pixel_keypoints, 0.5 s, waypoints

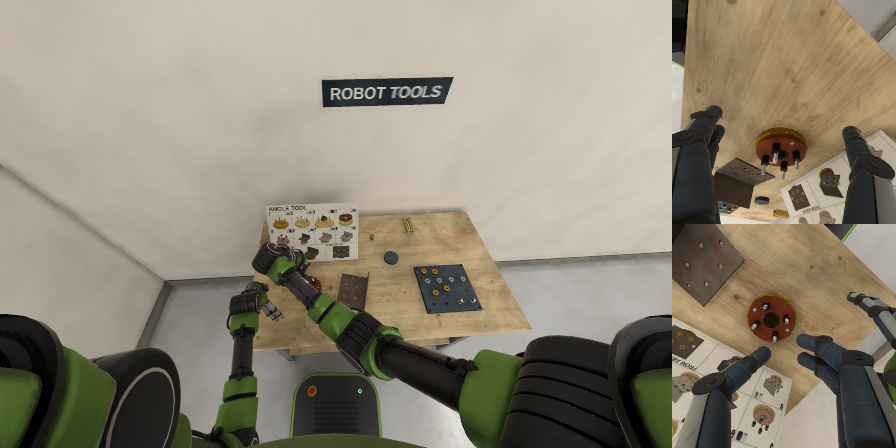R -148 202 862, -1 62 79, -73 53 -42, 28, tips 0 -23 145, 12 22 147, -12 22 147. L -261 312 910, 22 49 84, -50 -68 53, 126, tips 0 75 145, 12 -74 147, -12 -74 147. Base. Head 0 52. Camera 1005, 0 -62 -78

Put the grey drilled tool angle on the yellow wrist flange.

R505562542505581533491583536t500499500i500501500m500501500 L420603499 B500500500 E500500
